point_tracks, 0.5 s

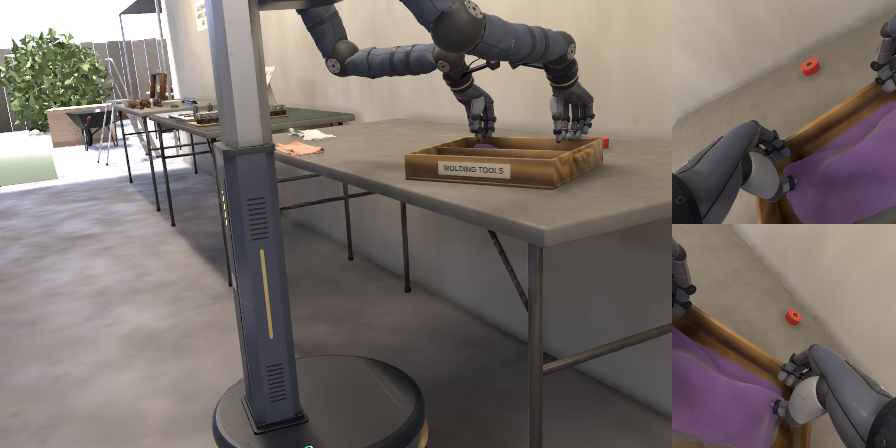R 517 -202 1474, 3 96 29, 64 -24 73, 26, tips 15 27 124, 21 67 125, 4 67 125, -12 68 121, -27 70 109. L 365 -222 1601, 13 97 20, -64 24 -73, 26, tips 15 -26 124, 21 -67 125, 4 -68 125, -13 -68 122, -28 -70 109. Base. Camera 1086, -8 -97 -25
0: (565.6, 81.0, 1.440)
1: (557.7, 136.0, 1.458)
2: (565.5, 133.3, 1.491)
3: (0.015, 0.027, 0.124)
4: (0.021, 0.067, 0.125)
5: (0.004, 0.067, 0.125)
6: (-0.012, 0.068, 0.121)
7: (-0.027, 0.070, 0.109)
10: (478.3, 84.3, 1.577)
11: (477.9, 134.7, 1.585)
12: (486.8, 132.1, 1.618)
13: (0.015, -0.026, 0.124)
14: (0.021, -0.067, 0.125)
15: (0.004, -0.068, 0.125)
16: (-0.013, -0.068, 0.122)
17: (-0.028, -0.070, 0.109)
base: (0.000, 0.000, 0.000)

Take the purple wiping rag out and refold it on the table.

0: (561.2, 52.1, 1.402)
1: (551.6, 109.4, 1.414)
2: (562.6, 106.4, 1.459)
3: (0.015, 0.019, 0.124)
4: (0.021, 0.075, 0.125)
5: (0.004, 0.075, 0.125)
6: (-0.012, 0.076, 0.121)
7: (-0.027, 0.078, 0.109)
10: (471.4, 58.5, 1.540)
11: (469.3, 110.6, 1.542)
12: (481.8, 107.8, 1.587)
13: (0.015, -0.019, 0.125)
14: (0.021, -0.076, 0.125)
15: (0.004, -0.076, 0.125)
16: (-0.013, -0.076, 0.122)
17: (-0.028, -0.078, 0.109)
